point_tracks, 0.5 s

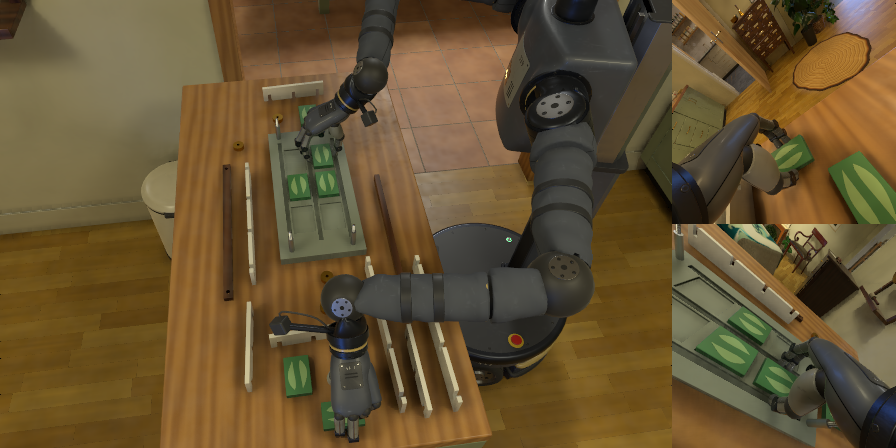R -34 -165 1260, -2 61 79, -99 10 -10, 44, tips 15 17 124, 24 76 126, 6 76 125, -10 40 66, -22 39 60. L 12 315 909, 0 61 79, -13 -78 61, 40, tips 15 -19 124, 24 -74 125, 6 -74 125, -10 -43 56, -22 -42 51. Base. Camera 930, 0 -61 -79
0: (320.4, 111.7, 1.165)
1: (334.3, 150.6, 1.263)
2: (306.7, 153.0, 1.257)
3: (0.015, 0.017, 0.124)
4: (0.024, 0.076, 0.126)
5: (0.006, 0.076, 0.125)
6: (-0.010, 0.040, 0.066)
7: (-0.022, 0.039, 0.060)
10: (343.0, 384.2, 0.815)
11: (339.8, 393.7, 0.928)
12: (344.7, 429.6, 0.891)
13: (0.015, -0.019, 0.124)
14: (0.024, -0.074, 0.125)
15: (0.006, -0.074, 0.125)
16: (-0.010, -0.043, 0.056)
17: (-0.022, -0.042, 0.051)
base: (0.000, 0.000, 0.000)

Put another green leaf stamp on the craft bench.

0: (320.3, 111.6, 1.166)
1: (330.1, 150.8, 1.263)
2: (310.5, 152.5, 1.258)
3: (0.017, 0.039, 0.120)
4: (0.023, 0.065, 0.123)
5: (0.006, 0.065, 0.122)
6: (-0.010, 0.040, 0.063)
7: (-0.021, 0.039, 0.057)
10: (343.6, 379.0, 0.803)
11: (340.1, 386.8, 0.919)
12: (345.7, 427.8, 0.878)
13: (0.015, -0.015, 0.124)
14: (0.024, -0.079, 0.125)
15: (0.006, -0.078, 0.125)
16: (-0.011, -0.043, 0.056)
